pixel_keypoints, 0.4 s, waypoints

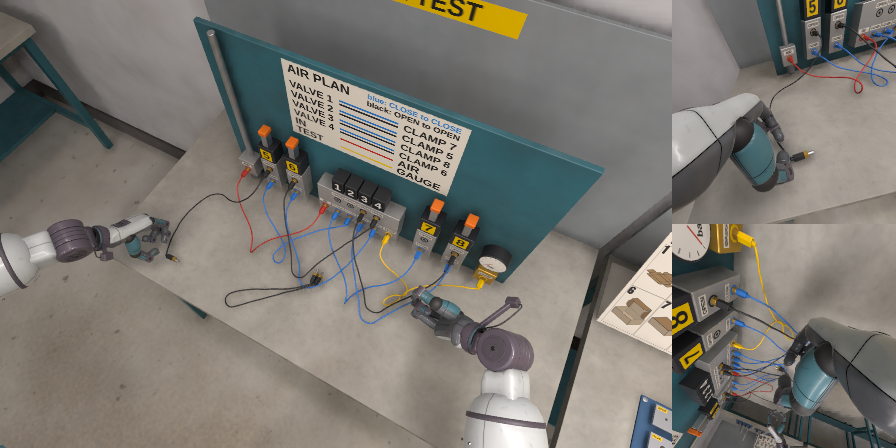R 179 165 1009, -76 -55 35, 5 48 87, 8, tips 24 38 133, 26 78 135, 9 54 93. L -508 68 1240, 32 54 78, -39 83 -41, 9, tips 24 -38 133, 26 -79 135, 9 -55 93. Base. Camera 1949, -3 -47 -88

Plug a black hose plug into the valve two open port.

R617651501575601504573604498t500500500i500500500m500500500 L307518518332557516338540519t500500500i500500500m500500500 B500500500
